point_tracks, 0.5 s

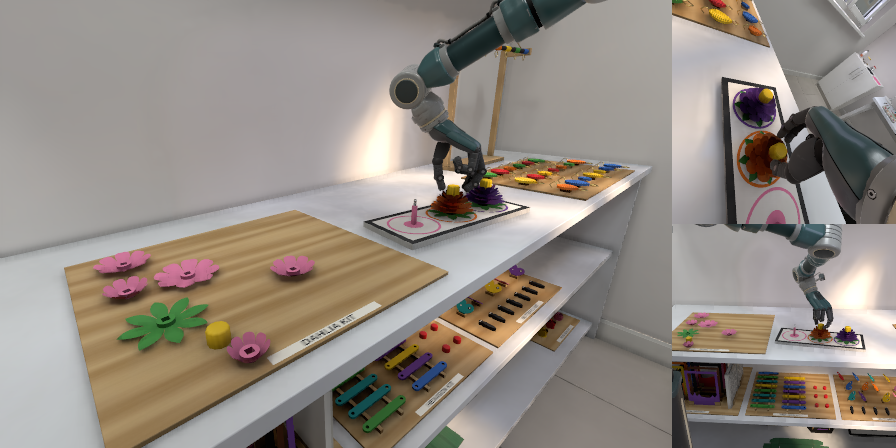R 252 -84 738, 1 94 35, 100 1 -8, 35, tips 15 21 124, 24 72 125, 7 72 125, -10 40 66, -21 39 59. Base. Camera 261, -2 -94 -35
0: (459.8, 124.8, 0.696)
1: (440.3, 183.3, 0.740)
2: (466.9, 183.4, 0.736)
3: (0.015, 0.021, 0.124)
4: (0.024, 0.072, 0.125)
5: (0.007, 0.072, 0.125)
6: (-0.010, 0.040, 0.066)
7: (-0.021, 0.039, 0.059)
base: (0.000, 0.000, 0.000)

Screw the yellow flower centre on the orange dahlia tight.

0: (459.5, 124.6, 0.697)
1: (442.1, 184.2, 0.731)
2: (464.6, 181.9, 0.746)
3: (0.014, 0.021, 0.124)
7: (-0.022, 0.039, 0.059)
